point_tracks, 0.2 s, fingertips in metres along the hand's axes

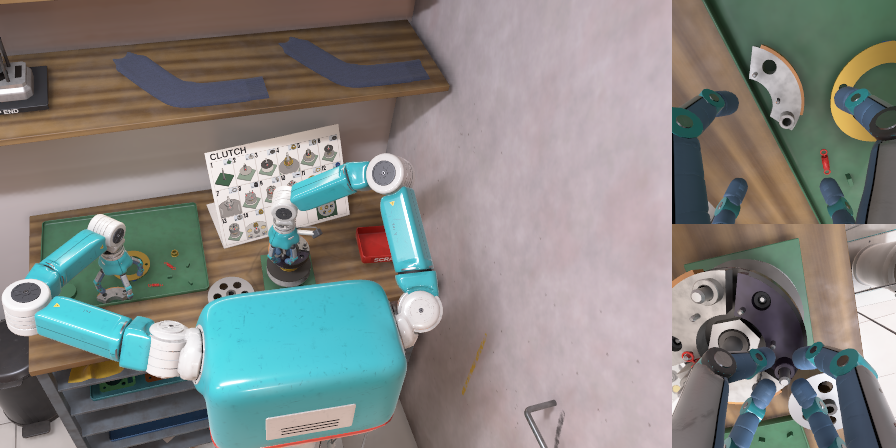R -146 88 1771, -8 65 76, -72 48 -50, 22, tips 0 -18 123, 18 0 123, 0 17 123, -18 0 123. L -586 156 1754, -8 65 75, -60 -64 49, 95, tips 0 56 123, 52 0 123, 0 -53 124, -52 0 124. Base. Camera 1555, 9 -65 -75
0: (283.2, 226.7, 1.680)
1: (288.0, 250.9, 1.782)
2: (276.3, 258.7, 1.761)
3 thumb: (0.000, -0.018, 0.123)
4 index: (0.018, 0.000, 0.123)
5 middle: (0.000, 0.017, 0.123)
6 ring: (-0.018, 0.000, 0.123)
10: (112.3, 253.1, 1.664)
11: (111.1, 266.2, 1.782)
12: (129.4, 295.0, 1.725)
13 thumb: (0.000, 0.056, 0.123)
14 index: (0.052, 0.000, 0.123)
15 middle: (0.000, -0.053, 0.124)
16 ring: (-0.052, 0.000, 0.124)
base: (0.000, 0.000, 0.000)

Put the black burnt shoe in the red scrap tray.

0: (283.2, 228.2, 1.686)
1: (287.9, 252.4, 1.787)
2: (276.2, 260.2, 1.766)
5 middle: (0.000, 0.018, 0.123)
10: (112.3, 253.2, 1.664)
11: (112.1, 267.9, 1.779)
12: (128.3, 293.3, 1.729)
13 thumb: (0.000, 0.050, 0.123)
14 index: (0.040, 0.000, 0.123)
15 middle: (0.000, -0.043, 0.124)
16 ring: (-0.041, 0.000, 0.124)
